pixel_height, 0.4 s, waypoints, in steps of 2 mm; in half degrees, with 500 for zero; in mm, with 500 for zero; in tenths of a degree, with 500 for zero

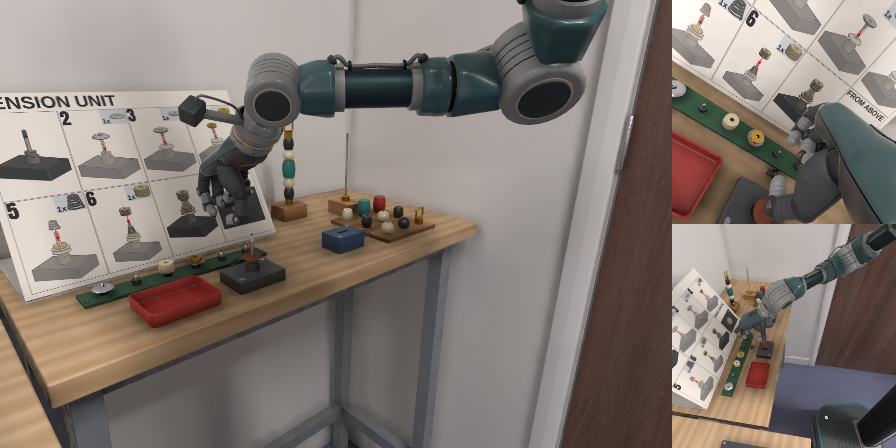R -165 217 651, -3 100 -3, -69 0 72, 22, tips 17 21 107, 17 73 108, 6 44 74, -10 40 66, -22 39 60. Base. Camera 1154, 1 31 95, 100 -2 0

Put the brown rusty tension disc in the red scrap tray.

R248231464500500501501t500500500i500500500m500500500r500500499l500500499 B500500500
